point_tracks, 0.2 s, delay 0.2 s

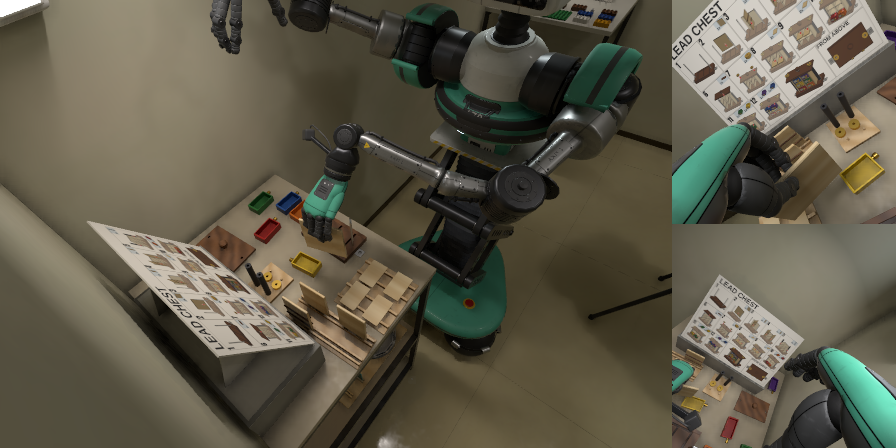R -138 -341 657, 9 62 78, -67 62 -41, 96, tips 15 -12 123, 21 106 124, 4 106 125, -13 107 122, -28 104 102. L -32 5 852, 9 62 78, 63 -64 44, 0, tips 20 -43 123, 22 -59 124, 4 -54 121, -12 -67 122, -28 -68 109. Base. Camera 1672, -9 -62 -78
0: (237.4, -49.1, 0.564)
1: (281.2, 18.9, 0.681)
2: (231.8, 45.0, 0.633)
3: (0.015, -0.012, 0.123)
4: (0.021, 0.106, 0.124)
5: (0.004, 0.106, 0.125)
6: (-0.013, 0.107, 0.122)
7: (-0.028, 0.104, 0.102)
10: (313.8, 189.1, 0.759)
11: (323.8, 222.4, 0.857)
12: (318.2, 227.9, 0.848)
13: (0.020, -0.043, 0.123)
14: (0.022, -0.059, 0.124)
15: (0.004, -0.054, 0.121)
16: (-0.012, -0.067, 0.122)
17: (-0.028, -0.068, 0.109)
base: (0.000, 0.000, 0.000)

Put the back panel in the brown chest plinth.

0: (237.4, -49.5, 0.564)
1: (281.2, 18.6, 0.681)
2: (231.8, 44.7, 0.633)
10: (311.9, 180.8, 0.813)
11: (321.6, 212.8, 0.911)
12: (316.3, 218.0, 0.902)
13: (0.022, -0.070, 0.108)
14: (0.020, -0.043, 0.116)
15: (0.005, -0.044, 0.115)
16: (-0.012, -0.066, 0.122)
